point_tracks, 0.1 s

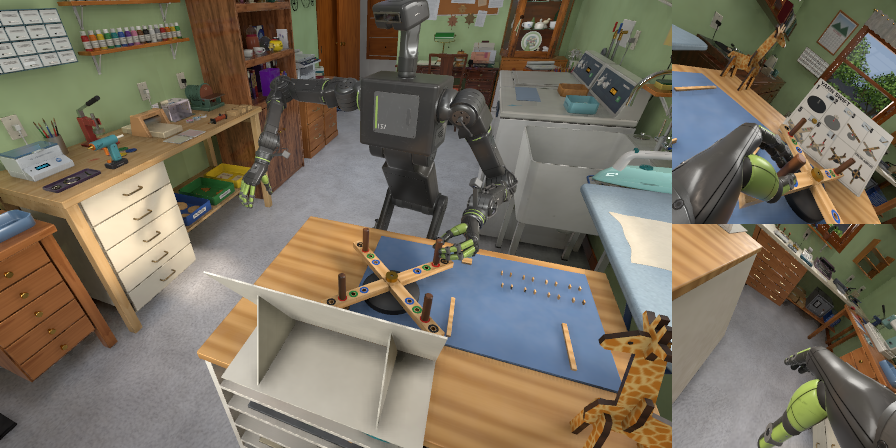R -296 -99 1313, 3 83 56, -54 48 -69, 96, tips 15 -12 123, 21 106 124, 4 106 125, -13 107 122, -28 104 102. L 277 66 886, -91 41 -7, -30 -53 80, 13, tips 15 -32 124, 24 -60 125, 6 -59 125, -10 -43 56, -22 -42 51. Base. Camera 1503, -3 -83 -56
0: (254.1, 169.3, 1.246)
1: (269.2, 191.4, 1.353)
2: (248.6, 204.2, 1.273)
3: (0.015, -0.012, 0.123)
4: (0.021, 0.106, 0.124)
5: (0.004, 0.106, 0.125)
6: (-0.013, 0.107, 0.122)
7: (-0.028, 0.104, 0.102)
10: (480.2, 229.6, 0.895)
11: (436.8, 244.6, 0.899)
12: (443.6, 251.9, 0.873)
13: (0.015, -0.032, 0.124)
14: (0.024, -0.060, 0.125)
15: (0.006, -0.059, 0.125)
16: (-0.010, -0.043, 0.056)
17: (-0.022, -0.042, 0.051)
base: (0.000, 0.000, 0.000)

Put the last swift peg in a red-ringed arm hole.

0: (254.1, 169.4, 1.246)
1: (269.1, 191.4, 1.353)
2: (248.6, 204.2, 1.273)
10: (480.0, 230.6, 0.897)
11: (438.0, 246.9, 0.896)
12: (442.2, 251.4, 0.880)
13: (0.016, -0.042, 0.121)
14: (0.023, -0.054, 0.124)
15: (0.006, -0.055, 0.123)
17: (-0.022, -0.042, 0.050)
